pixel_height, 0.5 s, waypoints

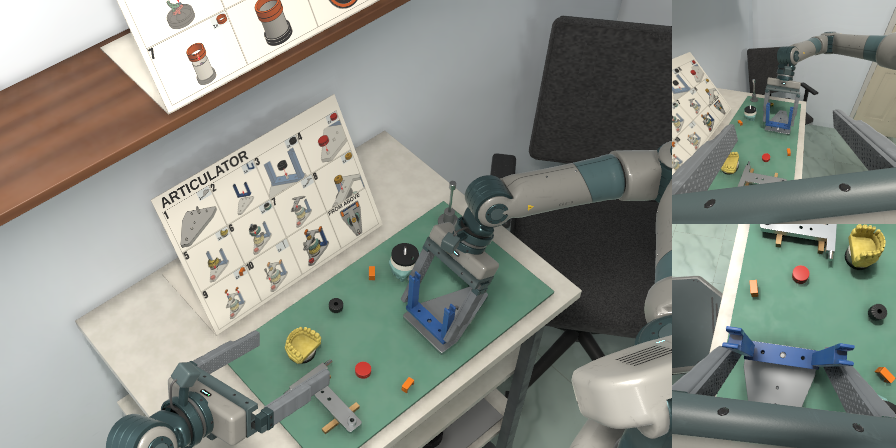R 144 1451 978, -36 88 -30, -64 0 77, 104. L -95 1174 716, 65 33 68, 75 -23 -62, 128. Camera 1522, -1 77 64, 100 2 0

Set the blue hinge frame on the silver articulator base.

R428318057500500500486 L285359348500500500500
